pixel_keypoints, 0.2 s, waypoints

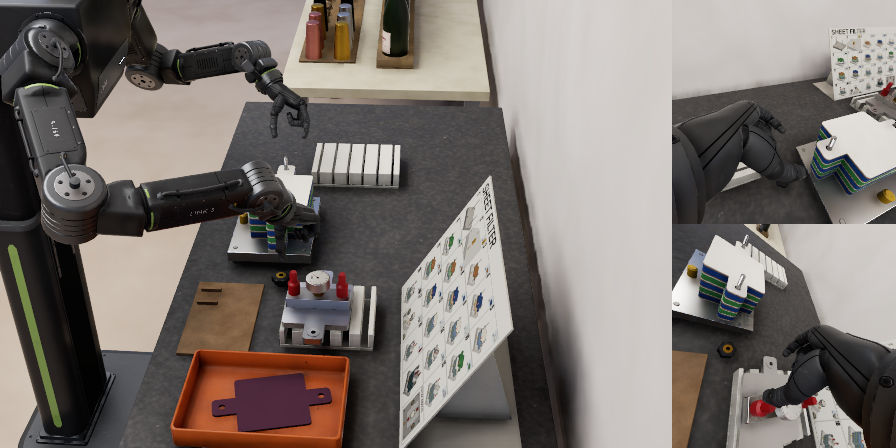R -75 40 1621, 1 83 56, 61 -45 66, 35, tips 13 6 105, 13 72 105, 5 36 62, -8 34 56, -18 33 50. L -100 -198 1952, -4 99 -11, -100 -3 8, 35, tips 13 -6 105, 13 -72 106, 5 -36 62, -8 -34 56, -18 -32 50. Base. Camera 1882, -1 -83 -56

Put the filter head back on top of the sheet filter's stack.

R463457494458555491473529497t500500500i499499500m500500500r500500499l501500499 L456285500439364500467365500t500500500i500501500m500500500r500500500l500500500 B500500500
